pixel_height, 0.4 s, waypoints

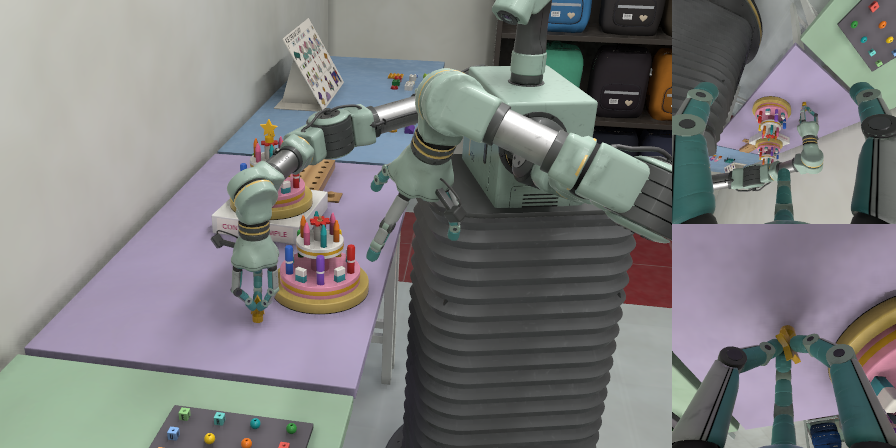R -152 785 1299, 0 100 0, 85 0 52, 7, tips 0 -10 147, 15 7 147, -7 3 147. L 102 489 1045, -20 91 38, -55 22 -81, 142, tips 0 82 147, 71 -41 147, -71 -41 147. Base. Camera 831, 0 43 90, 100 -1 0

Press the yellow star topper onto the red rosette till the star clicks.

R256299050500500500499t500518490i476487485m520489483 L401221341 B500500500
